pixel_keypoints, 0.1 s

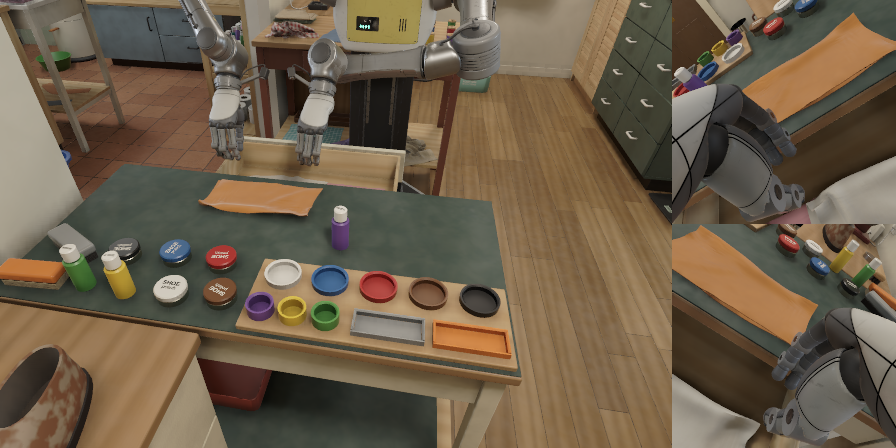R -252 -187 1097, 6 79 61, -17 62 -77, 28, tips 15 28 134, 25 73 135, 6 73 136, -11 73 131. L -71 -171 1070, -8 77 63, 17 -61 77, 29, tips 15 -28 134, 25 -73 135, 6 -73 135, -12 -73 131. Base. Camera 1376, 0 -78 -63

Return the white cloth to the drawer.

R387311475400374475395386480t500501499i500500500m500499499r500499500 L471318474471381474467394479t500498500i501500500m500501500r500501500 B500500500
